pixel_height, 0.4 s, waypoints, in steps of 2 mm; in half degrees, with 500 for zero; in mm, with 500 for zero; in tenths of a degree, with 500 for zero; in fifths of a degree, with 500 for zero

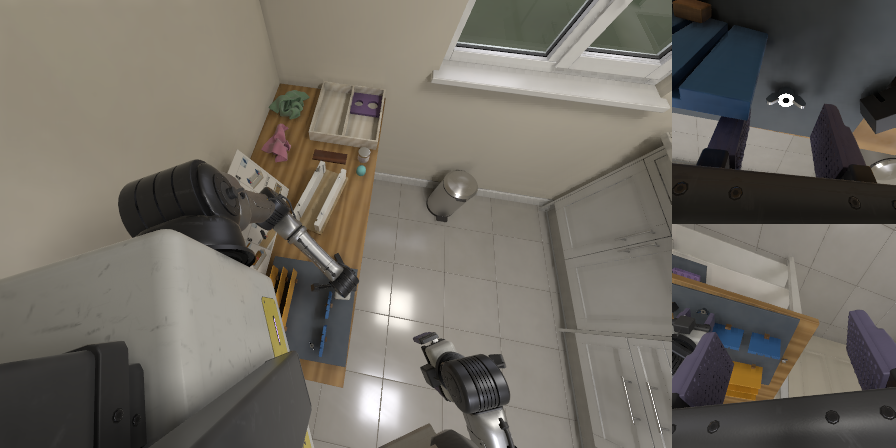R 229 617 -111, 0 100 0, 34 0 -94, 94. L 26 904 84, 0 100 -1, 9 1 100, 51. Base. Head 70 69. Camera 1807, 0 93 36, 100 0 0

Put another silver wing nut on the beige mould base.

R431360595 L342287439500496500493 B500500500
